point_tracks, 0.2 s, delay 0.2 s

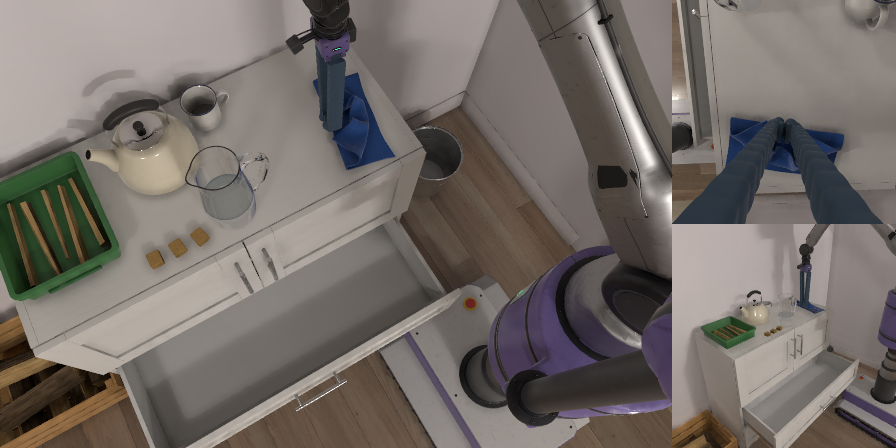R -13 -260 1303, 0 37 93, -35 -87 35, 0. Camera 2021, 1 -37 -93
0: (329.4, 85.3, 1.192)
1: (331.2, 118.9, 1.300)
2: (328.3, 112.3, 1.307)

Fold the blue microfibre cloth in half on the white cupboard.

0: (338.0, 86.5, 1.207)
1: (339.0, 119.7, 1.315)
2: (336.0, 112.7, 1.322)
